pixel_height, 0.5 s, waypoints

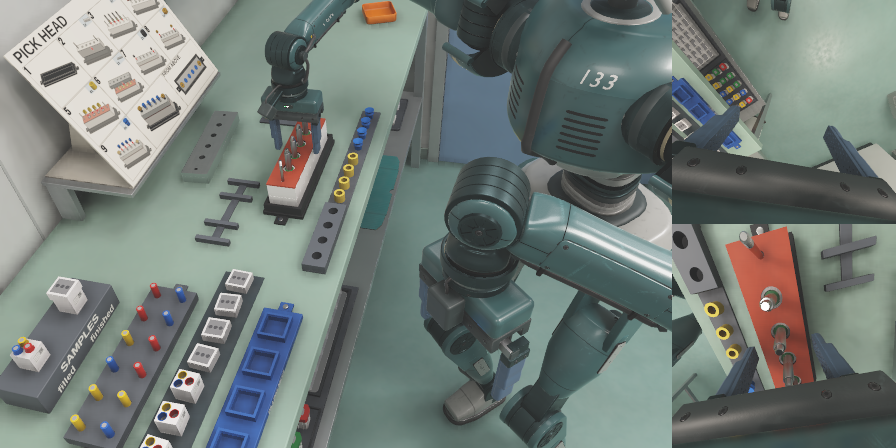R -120 747 986, 0 100 -1, -97 0 25, 70. L 107 557 368, 0 100 0, 51 0 -86, 110. Base. Camera 822, -4 70 71, 100 6 0

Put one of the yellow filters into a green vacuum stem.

R309132128501500500467 L463344265 B500500500
